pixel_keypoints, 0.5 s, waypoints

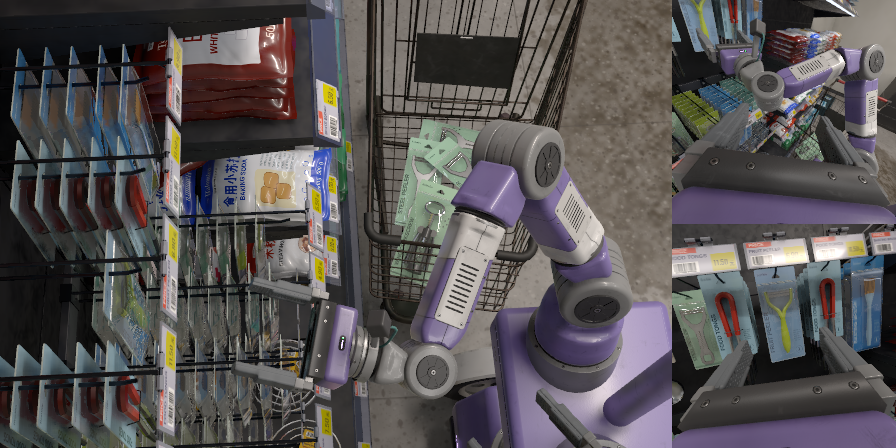R -102 125 1073, -95 -26 -20, 16 -91 38, 94. L 207 239 1054, -55 -63 55, 82 -51 25, 94. Camera 2379, 0 -39 -92

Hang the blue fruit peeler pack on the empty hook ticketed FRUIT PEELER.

done
